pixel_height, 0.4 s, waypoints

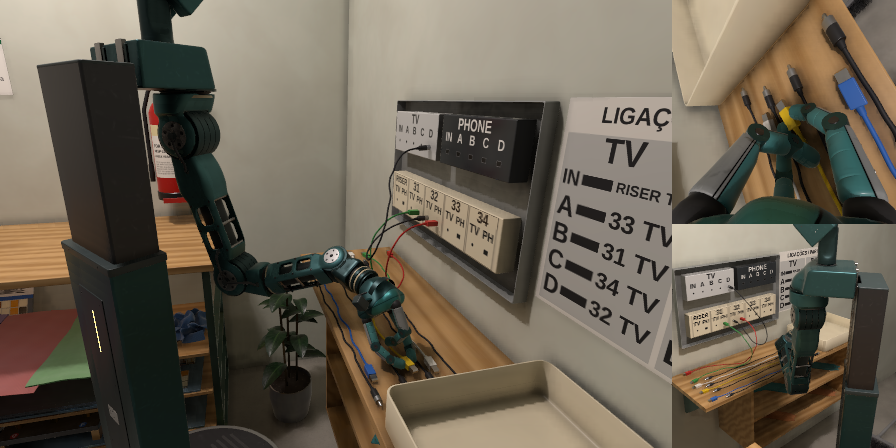R 139 464 638, 43 72 -54, -45 69 57, 25, tips 0 30 107, 14 8 153, -14 8 154. Base. Camera 493, 0 30 95, 100 -1 0

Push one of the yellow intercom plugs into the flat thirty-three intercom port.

R406315106484474459485t500500500i494497497m508499498
